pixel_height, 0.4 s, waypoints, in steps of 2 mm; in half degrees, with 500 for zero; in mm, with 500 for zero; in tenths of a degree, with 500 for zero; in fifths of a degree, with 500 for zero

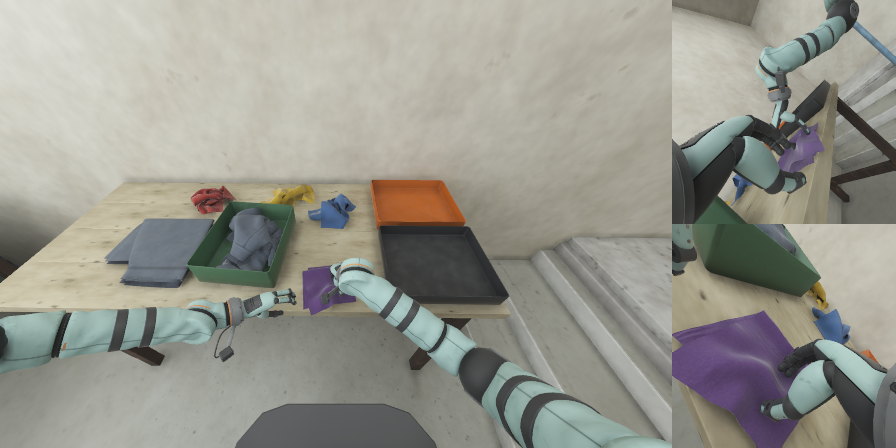R 6 614 359, 1 100 -2, -31 2 95, 43, tips 13 11 104, 18 66 105, 4 67 105. L -134 582 275, 51 82 27, -72 58 -39, 35, tips 13 -15 104, 18 -63 105, 3 -63 105. Base. Head 0 40. Camera 1429, 0 70 71, 100 0 0

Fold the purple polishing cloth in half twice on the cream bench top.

R337286406499500500499t500500500i500500500m500499500 L285306423500500500501t501501500m500501500 B500500500
